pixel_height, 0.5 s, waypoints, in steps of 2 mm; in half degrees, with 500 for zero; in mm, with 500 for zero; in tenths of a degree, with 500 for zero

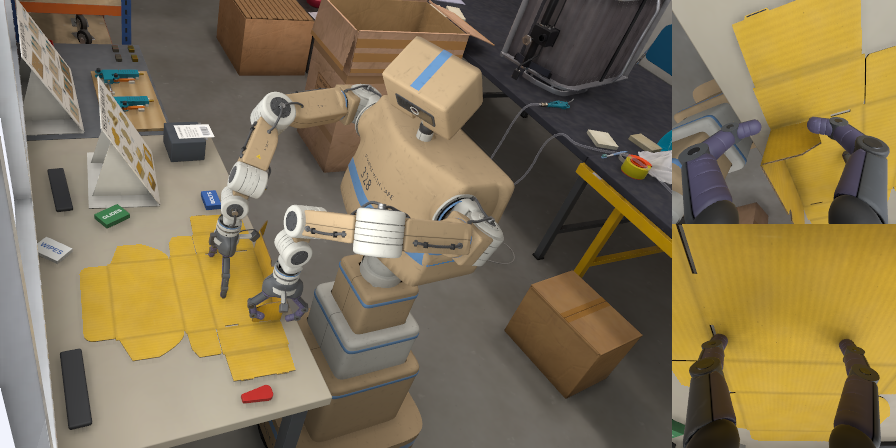R -75 1127 1111, -8 100 -4, 35 -1 -94, 126, tips 0 -75 146, 0 75 146. L 82 1084 941, -3 100 -1, -99 -3 -11, 49, tips 0 33 131, 0 -32 131. Base. Camera 1942, 13 62 77, 98 -21 0

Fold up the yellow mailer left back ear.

R217275399501500500492t500504502i500492504 L259327434497542506501t500500499i500500499 B500500500
